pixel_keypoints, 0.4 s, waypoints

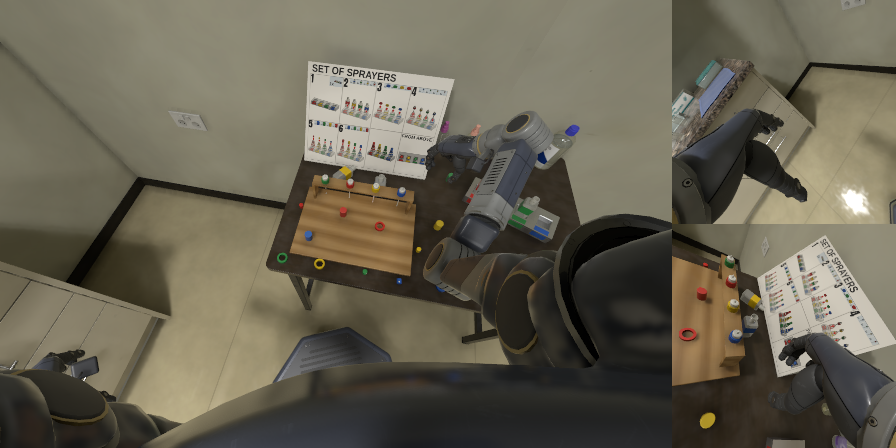R 291 -145 753, 1 47 88, -65 -67 36, 52, tips 15 14 124, 24 80 126, 7 80 125, -10 40 66, -22 39 60. L -452 285 503, 0 47 88, 79 54 -29, 96, tips 15 12 123, 21 -106 124, 4 -106 125, -13 -107 122, -28 -104 102. Base. Camera 742, 0 -47 -88

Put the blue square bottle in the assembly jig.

R581363515582417521557405505t500500500i500500500m500500500r500500500l500500500 B500500500
